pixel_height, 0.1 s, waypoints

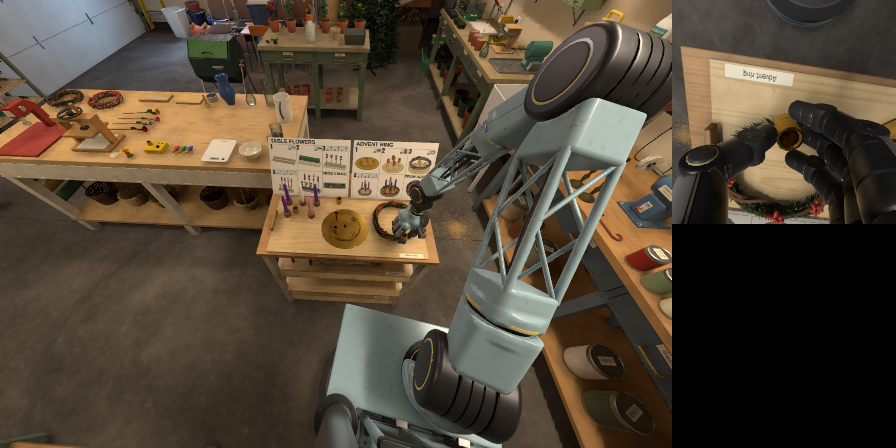R 306 847 519, 1 100 0, -100 1 -4, 23, tips 0 -19 174, 30 13 175, 0 27 179, -30 13 175. Camera 964, 0 83 56, 100 0 0

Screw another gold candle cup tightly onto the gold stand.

R396232116500474501485t500508497i500500500m500485495r500500500
